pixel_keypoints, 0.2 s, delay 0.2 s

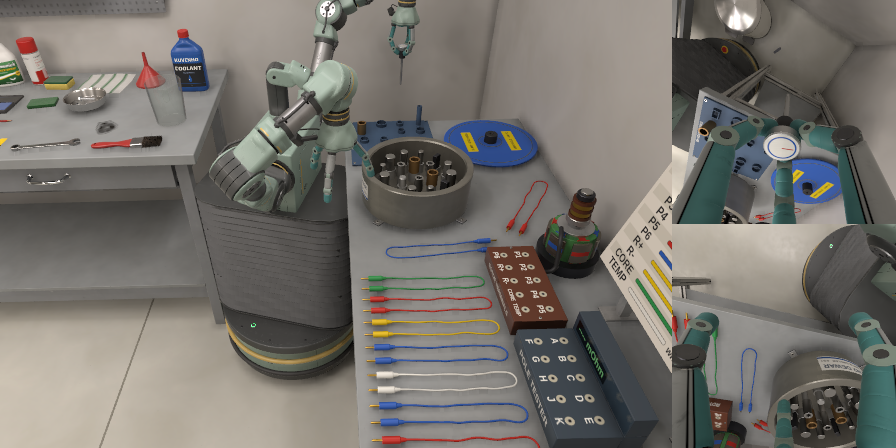R 4 -111 1213, 2 78 63, 27 -61 75, 142, tips 0 -82 147, 71 41 147, -71 41 147. L 234 -606 1794, -2 83 56, 52 -47 71, 15, tips 0 16 145, 14 -8 145, -13 -7 145. Base. Camera 1707, -2 -78 -63

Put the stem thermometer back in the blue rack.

R499362500491458500509403500i500500500 L580195443577251443576253448t502477486i472521475m521513485 B500500500
